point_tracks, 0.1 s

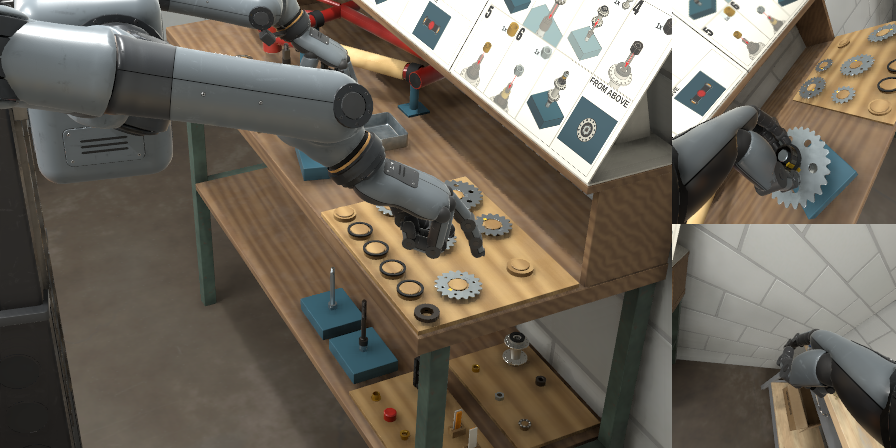R 96 35 1260, 9 83 55, 99 -1 -15, 0, tips 35 77 95, 30 110 121, 6 40 65, -13 38 60. L -17 -230 2059, -1 83 56, -100 -3 2, 37, tips 17 -16 123, 26 -70 125, 6 -69 125, -13 -42 59. Base. Camera 1094, 0 -83 -56
0: (415.0, 162.7, 1.194)
1: (411.2, 254.5, 1.262)
2: (429.0, 254.5, 1.259)
3: (0.035, 0.077, 0.095)
4: (0.030, 0.110, 0.121)
5: (0.006, 0.040, 0.065)
6: (-0.013, 0.038, 0.060)
10: (326.2, 37.6, 1.992)
11: (310.0, 97.3, 2.060)
12: (341.2, 98.2, 2.059)
13: (0.017, -0.016, 0.123)
14: (0.026, -0.070, 0.125)
15: (0.006, -0.069, 0.125)
16: (-0.013, -0.042, 0.059)
base: (0.000, 0.000, 0.000)

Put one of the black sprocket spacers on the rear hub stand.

0: (415.0, 162.6, 1.194)
1: (411.2, 254.5, 1.262)
2: (428.9, 254.5, 1.259)
3: (0.035, 0.077, 0.094)
4: (0.029, 0.110, 0.120)
10: (326.2, 38.7, 1.993)
11: (314.1, 98.5, 2.061)
12: (337.1, 99.1, 2.060)
13: (0.017, -0.022, 0.122)
14: (0.026, -0.068, 0.125)
15: (0.006, -0.066, 0.124)
base: (0.000, 0.000, 0.001)
